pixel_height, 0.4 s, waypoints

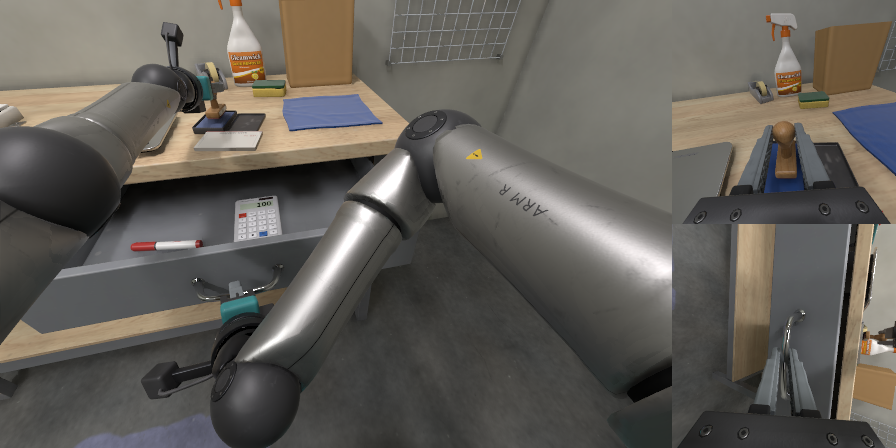R -155 367 250, -40 50 77, -10 -86 51, 11. L -281 179 661, -8 25 97, 100 0 8, 30. Camera 415, 0 66 75, 100 0 0

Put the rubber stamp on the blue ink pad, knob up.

R235295047500498499489 L208093224500500500514
